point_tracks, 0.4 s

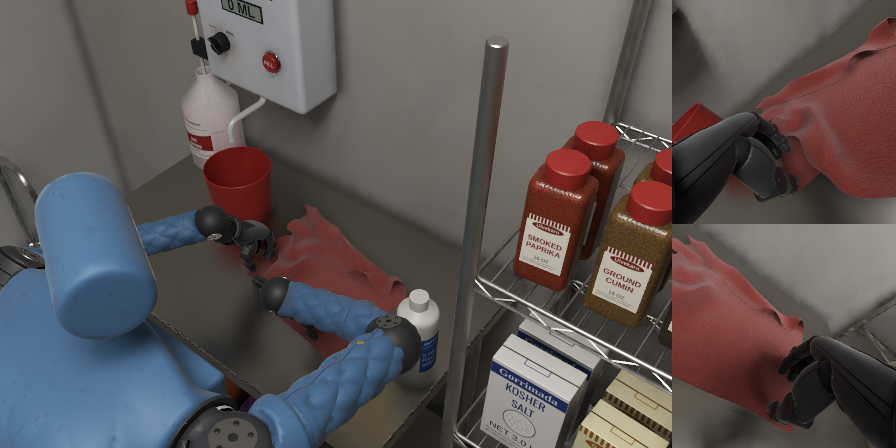R -22 223 1505, 5 74 67, 81 -42 40, 40, tips 17 18 123, 26 75 124, 6 75 124, -15 76 121. L -180 86 1663, 3 74 68, -57 57 -59, 32, tips 17 -23 123, 26 -71 124, 6 -72 124, -15 -69 121. Camera 2116, -4 -73 -68
0: (321.1, 289.7, 1.424)
1: (312.9, 334.4, 1.493)
2: (336.0, 320.9, 1.517)
3: (0.017, 0.018, 0.123)
4: (0.026, 0.075, 0.124)
5: (0.006, 0.075, 0.124)
6: (-0.015, 0.076, 0.121)
10: (252.9, 221.8, 1.582)
11: (251.4, 265.9, 1.648)
12: (265.4, 252.8, 1.678)
13: (0.017, -0.023, 0.123)
14: (0.026, -0.071, 0.124)
15: (0.006, -0.072, 0.124)
16: (-0.015, -0.069, 0.121)

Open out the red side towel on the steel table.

0: (321.9, 296.5, 1.435)
1: (313.8, 340.5, 1.504)
2: (336.7, 327.0, 1.528)
4: (0.026, 0.074, 0.124)
10: (255.1, 227.7, 1.593)
11: (254.9, 270.2, 1.662)
12: (266.6, 258.8, 1.688)
13: (0.017, -0.024, 0.123)
14: (0.026, -0.070, 0.124)
16: (-0.014, -0.069, 0.121)
